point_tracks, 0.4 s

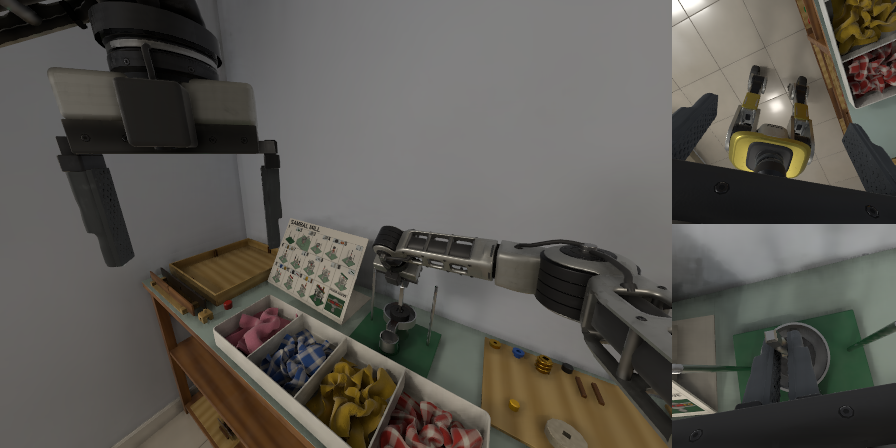R 193 166 646, 36 60 72, 81 18 -55, 8. L -118 15 198, 0 95 30, 96 -9 28, 110. Base. Camera 1389, 0 -95 -30
0: (395.0, 260.7, 0.560)
1: (397.1, 279.1, 0.654)
2: (406.7, 282.3, 0.638)
10: (171.3, 84.7, 0.162)
11: (276.8, 232.2, 0.216)
12: (109.9, 248.4, 0.179)
base: (0.000, 0.000, 0.000)

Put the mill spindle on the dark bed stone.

0: (394.3, 261.8, 0.560)
1: (397.9, 280.7, 0.651)
2: (404.7, 282.9, 0.640)
10: (171.6, 84.5, 0.162)
11: (277.1, 232.1, 0.216)
12: (110.2, 248.3, 0.179)
